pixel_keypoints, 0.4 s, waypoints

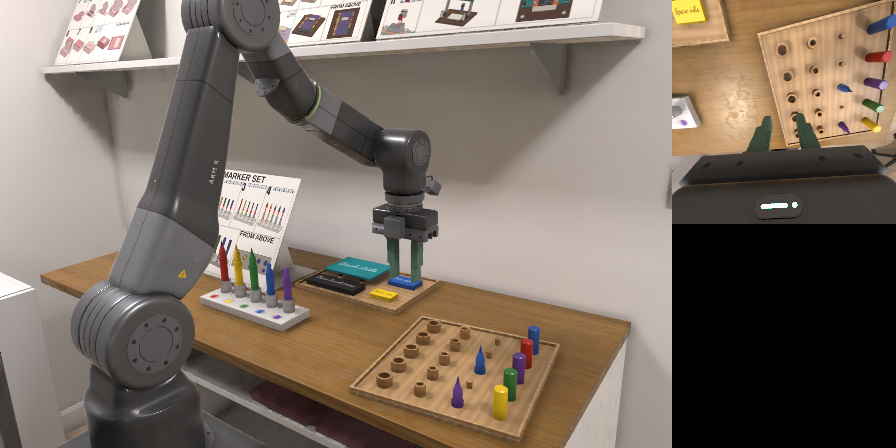R 126 89 1010, 4 96 27, 78 14 -61, 34. Base. Camera 529, -4 -96 -27

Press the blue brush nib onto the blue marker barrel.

R628516438613610441641619439 B500500500
